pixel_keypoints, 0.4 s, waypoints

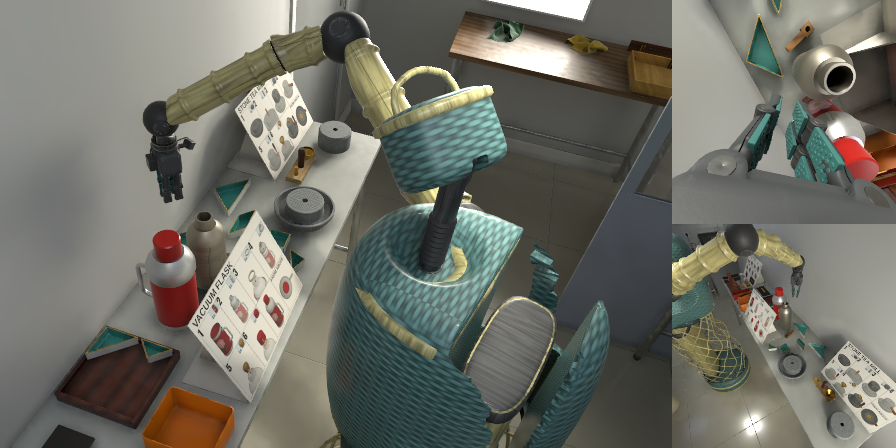R -443 -86 1578, -9 73 68, 50 62 -60, 18. Base. Camera 1388, 9 -72 -69

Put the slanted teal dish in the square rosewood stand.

R363408587362452581370461586 B500500500
